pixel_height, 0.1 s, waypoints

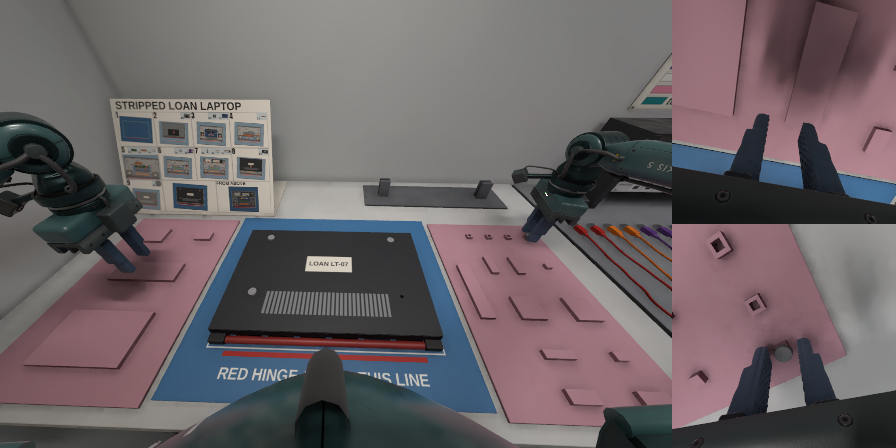R 478 377 399, 0 100 -1, 29 0 96, 25. L -365 312 264, 0 100 0, 3 0 100, 28. Base. Head -2 41. Camera 402, 0 66 75, 100 0 0

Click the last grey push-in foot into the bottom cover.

R530231026500500500475 L133257090 B500500500 E501500
